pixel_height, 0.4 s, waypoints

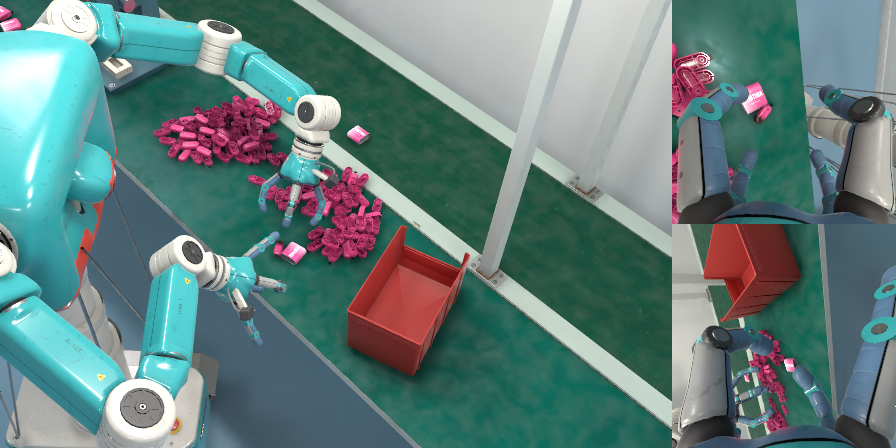R -76 1199 832, 66 71 26, -74 55 37, 30, tips 0 -22 111, 96 0 108, 0 22 111, -95 0 109. L -53 1258 1060, -25 83 -49, -4 -52 -85, 89, tips 0 51 123, 51 0 123, 0 -51 123, -51 0 123. Camera 1376, 3 77 63, 100 -3 0

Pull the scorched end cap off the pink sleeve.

R270289177500501500499t500500500i500500500m500500500r500500499 L290215116521522482501t500500500i500500500m500500500r500500500
